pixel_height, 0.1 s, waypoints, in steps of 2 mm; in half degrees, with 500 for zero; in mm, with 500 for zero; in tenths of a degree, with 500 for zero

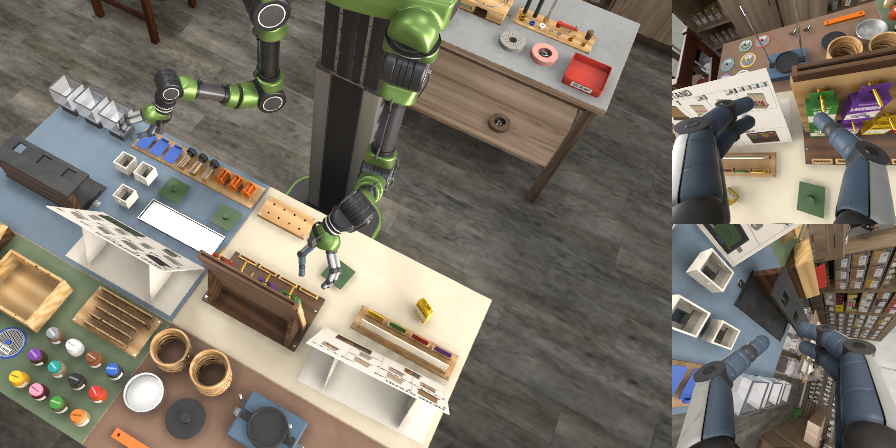R -552 1545 1173, -80 50 -32, -47 -86 -18, 32, tips 0 -25 145, 12 23 146, -12 24 147. L 55 1453 646, -20 68 -71, -79 32 53, 66, tips 0 42 146, 12 -41 147, -12 -40 147. Base. Camera 2602, 7 87 49, 100 -8 0

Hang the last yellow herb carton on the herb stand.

R128132528501499500501t500500501i500500500m500500500 L322284580484515487501t500501500i500499500m500500500 B500501500
